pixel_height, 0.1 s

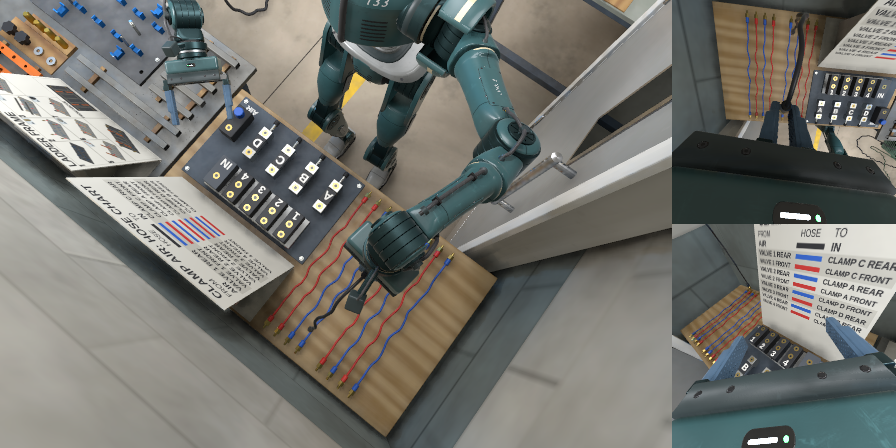R -300 901 422, 10 42 -90, -99 0 -11, 110. L 56 757 67, -10 99 -10, -70 0 72, 14. Base. Camera 1208, 0 98 19, 100 0 0

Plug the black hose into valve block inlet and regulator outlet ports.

R202116307 L369270451500500500486 B500500500
